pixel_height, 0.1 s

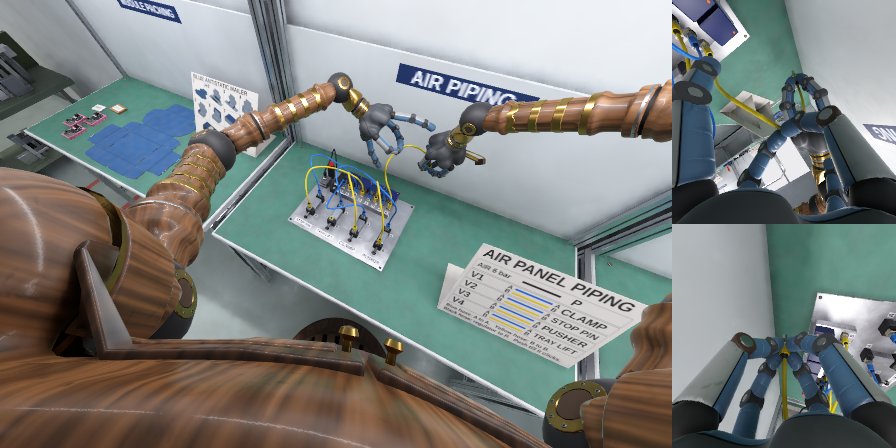R 358 643 629, -3 94 34, -95 7 -29, 9, tips 0 -14 178, 15 1 177, 1 15 177, -13 -1 177. L 228 555 628, 77 57 -28, 31 6 95, 0, tips 0 8 163, 116 0 177, -2 -10 164, -116 0 177. Base. Camera 871, 0 86 50, 100 0 0

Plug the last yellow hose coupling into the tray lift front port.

R429165228500500500491t500516490i477498485m499478486r522502486 L401147316500500500501t500507498i520500489m502496496r478500488 B500500500
